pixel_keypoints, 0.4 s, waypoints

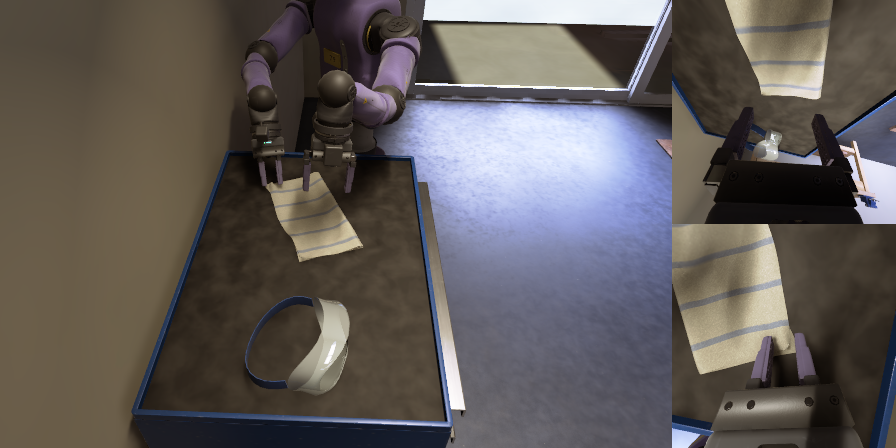R -144 -98 1100, 11 99 11, -98 13 -17, 24. L -17 -74 920, -10 88 47, 99 3 16, 68. Camera 1640, 1 -75 -67

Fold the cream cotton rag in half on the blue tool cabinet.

R429353500444432500428435501 L497348500
